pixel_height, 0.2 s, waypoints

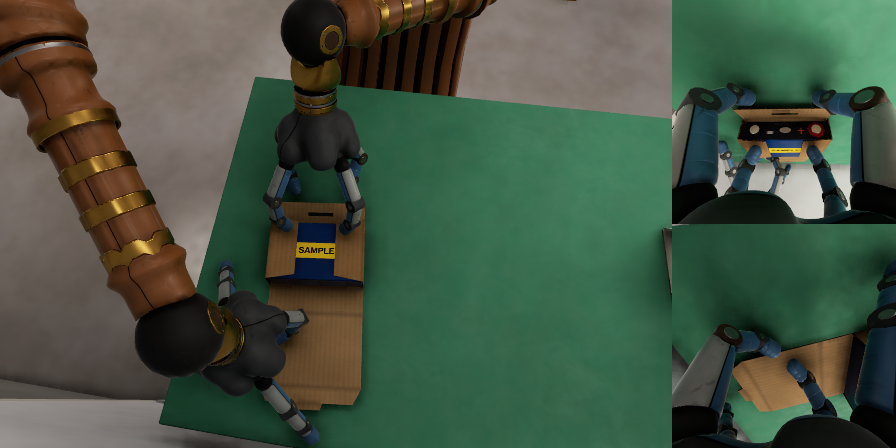R -130 705 82, 12 99 7, 86 -14 50, 19, tips 0 -20 163, 146 0 157, 0 19 162, -146 0 157. L -52 668 309, -3 90 -43, 75 31 59, 113, tips 0 66 179, 66 0 179, 0 -67 179, -67 0 179. Base. Camera 708, -3 93 38, 100 3 0

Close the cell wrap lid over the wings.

R270345003500500500501t500500500i499500500m500500500r500500500 L319205029505500499486t500500500i500500500m503508500r509503500 B500500500
